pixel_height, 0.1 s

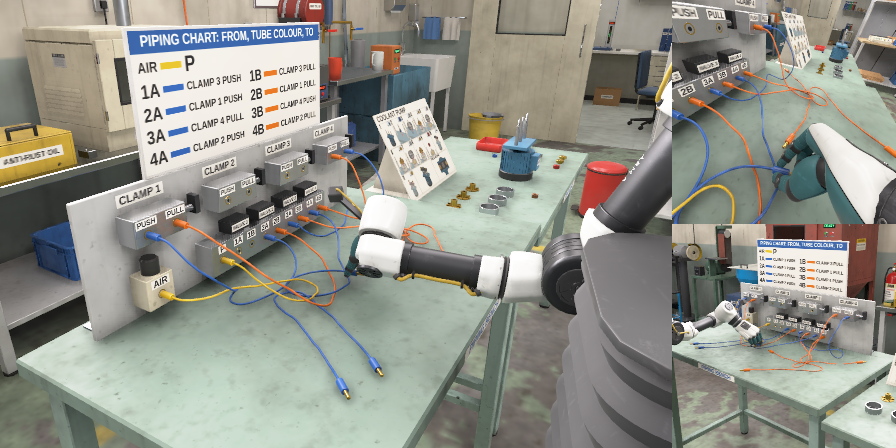R 35 494 955, -43 88 21, 46 1 89, 1, tips 15 34 124, 16 56 126, 6 44 67, -10 42 59, -21 41 54. Base. Camera 528, 0 38 92, 100 -1 0

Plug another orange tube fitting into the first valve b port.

R354270033500513499499t501506498i501493498m500500500r500500499l500500500 B500500500
